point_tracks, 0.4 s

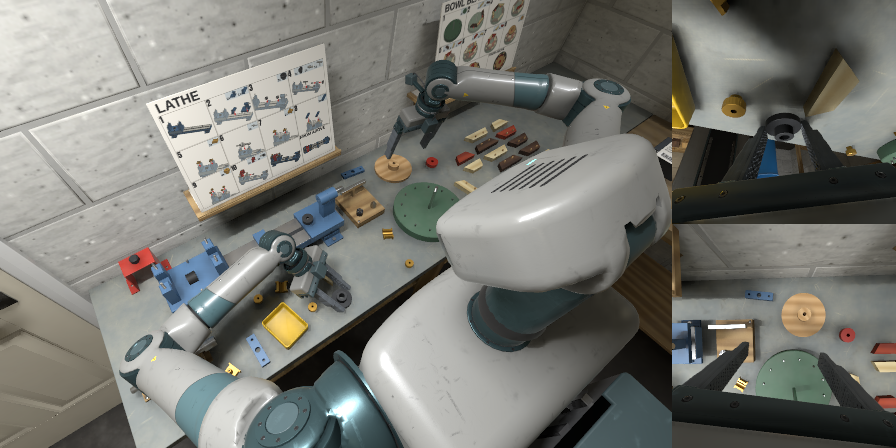R 214 -229 1052, -13 43 89, 90 -31 29, 116. L 17 205 969, 61 59 53, 26 -78 56, 57. Base. Camera 926, 1 -58 -82
0: (419.5, 120.1, 0.945)
1: (386.2, 153.3, 1.033)
2: (424.2, 141.9, 1.072)
10: (313.5, 274.5, 0.905)
11: (344.6, 284.2, 0.990)
12: (337.7, 309.0, 0.947)
base: (0.000, 0.000, 0.000)

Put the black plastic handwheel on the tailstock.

10: (312.9, 261.4, 0.852)
11: (345.3, 274.3, 0.935)
12: (338.5, 296.8, 0.898)
